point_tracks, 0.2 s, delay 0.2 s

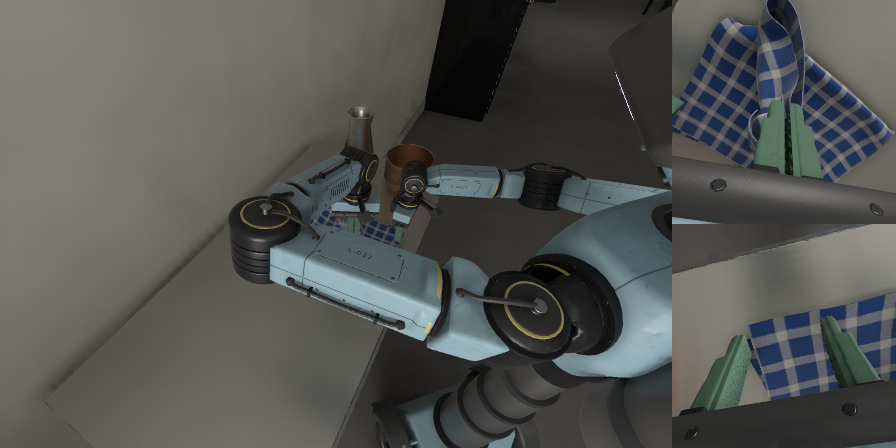R 205 21 936, 0 69 73, -46 65 -61, 58. L 47 18 787, 1 69 73, -100 -3 4, 2. Camera 743, -1 -68 -73
0: (407.2, 201.5, 0.849)
1: (404.7, 221.8, 0.960)
2: (396.4, 238.4, 0.913)
10: (354.7, 195.5, 0.699)
11: (348.5, 229.8, 0.787)
12: (357.1, 230.1, 0.786)

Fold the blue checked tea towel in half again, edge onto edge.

0: (407.0, 202.4, 0.851)
1: (404.5, 222.6, 0.962)
2: (396.2, 239.1, 0.914)
10: (354.7, 195.6, 0.699)
11: (348.7, 229.9, 0.787)
12: (357.0, 230.2, 0.786)
